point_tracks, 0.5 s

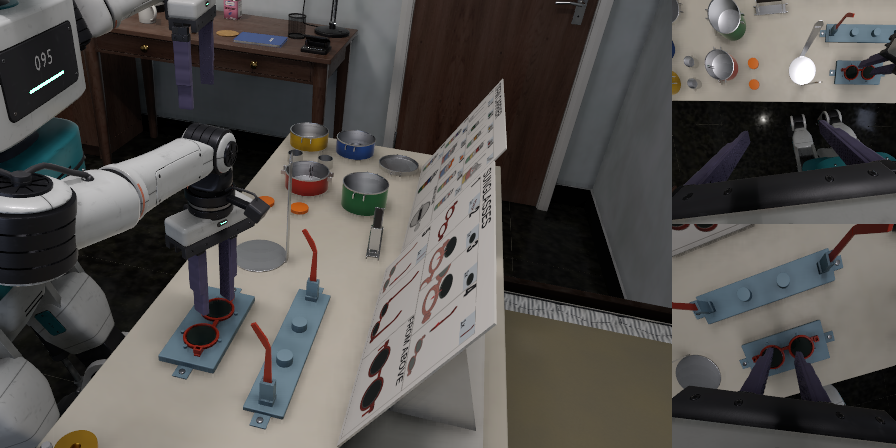R -192 117 908, -8 84 53, -64 36 -68, 40. L -255 -248 1055, -8 85 53, -7 52 -85, 128. Camera 659, 8 -85 -53
0: (211.0, 233.8, 0.844)
1: (228.2, 288.8, 0.928)
2: (198.4, 305.8, 0.888)
10: (192.9, 20.8, 0.992)
11: (184.4, 102.0, 0.992)
12: (206.8, 75.9, 1.118)

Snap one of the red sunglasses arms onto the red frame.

0: (236.4, 211.6, 0.878)
1: (249.0, 265.8, 0.964)
2: (224.8, 283.2, 0.919)
10: (192.9, 20.9, 0.992)
11: (184.4, 102.1, 0.992)
12: (206.8, 76.0, 1.118)
